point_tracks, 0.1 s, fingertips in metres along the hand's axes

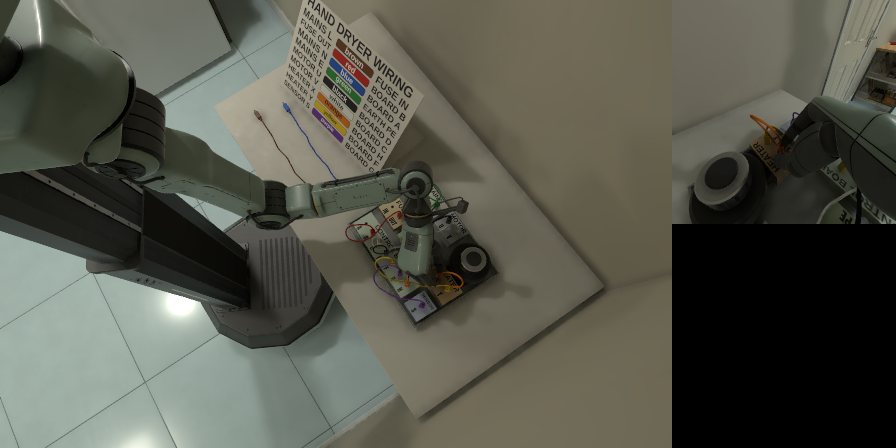R 248 123 1093, 52 48 71, -48 85 -22, 0, tips 19 43 148, 22 70 150, 8 53 81, -13 49 73. Base. Camera 2045, -8 -28 -96
0: (417.4, 252.3, 1.008)
1: (438.4, 269.9, 1.095)
2: (434.8, 277.0, 1.090)
3 thumb: (0.019, 0.043, 0.148)
4 index: (0.022, 0.070, 0.150)
5 middle: (0.008, 0.053, 0.081)
6 ring: (-0.013, 0.049, 0.073)
base: (0.000, 0.000, 0.000)

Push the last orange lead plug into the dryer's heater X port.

0: (417.5, 252.2, 1.008)
1: (439.4, 267.9, 1.096)
2: (434.0, 278.8, 1.090)
3 thumb: (0.020, 0.034, 0.149)
4 index: (0.020, 0.078, 0.150)
5 middle: (0.008, 0.052, 0.088)
6 ring: (-0.013, 0.048, 0.080)
